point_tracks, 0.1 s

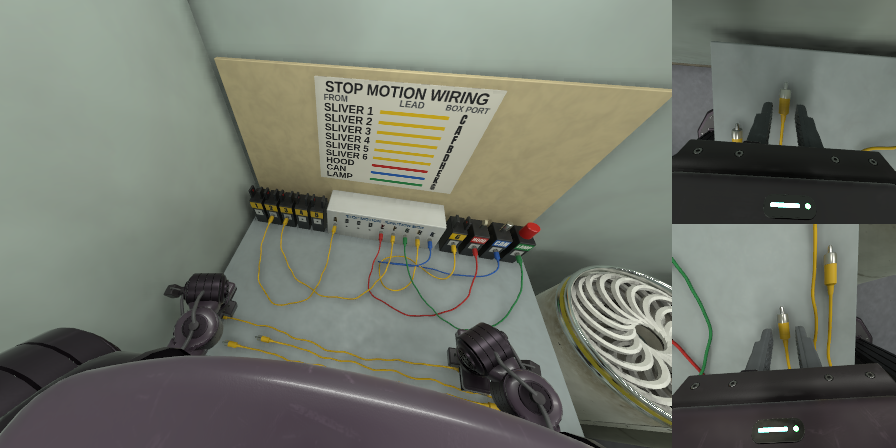R 313 352 547, 25 64 73, -21 77 -61, 27. L -317 251 624, -26 56 79, 20 -77 61, 27. Base. Head 10 52. Camera 679, 0 -62 -79
0: (472.6, 357.2, 0.460)
1: (461.8, 356.4, 0.561)
2: (464.5, 378.8, 0.533)
10: (213.9, 300.9, 0.529)
11: (225.4, 304.7, 0.638)
12: (216.7, 321.9, 0.609)
base: (0.000, 0.000, 0.000)
head: (0.175, 0.906)

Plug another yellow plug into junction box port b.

0: (472.5, 359.2, 0.463)
1: (461.5, 357.5, 0.565)
2: (464.4, 379.8, 0.537)
10: (214.6, 301.7, 0.535)
11: (225.8, 305.3, 0.644)
12: (217.3, 322.3, 0.616)
